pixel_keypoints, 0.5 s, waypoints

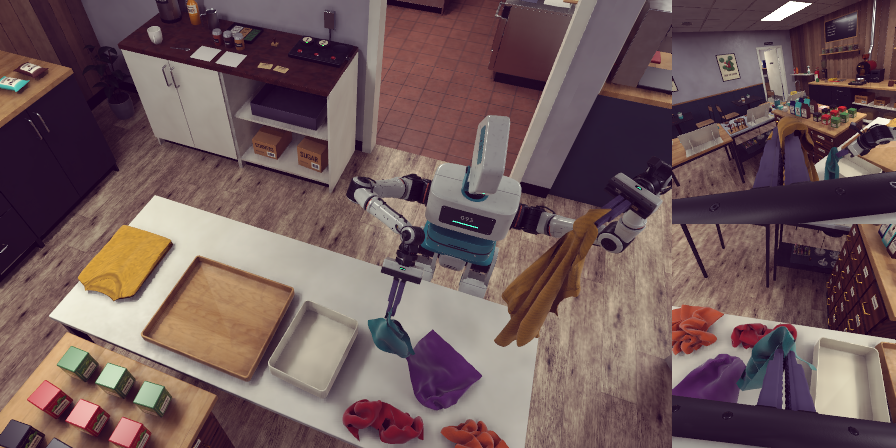R 180 285 1517, -24 96 16, -93 -28 24, 5. L 681 -5 1220, -83 51 -23, -55 -65 53, 4. Base. Camera 1721, -1 -64 -77

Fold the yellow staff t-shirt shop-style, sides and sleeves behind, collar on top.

R562572494557627491547622493 L788462500754492498759498502 B500500500
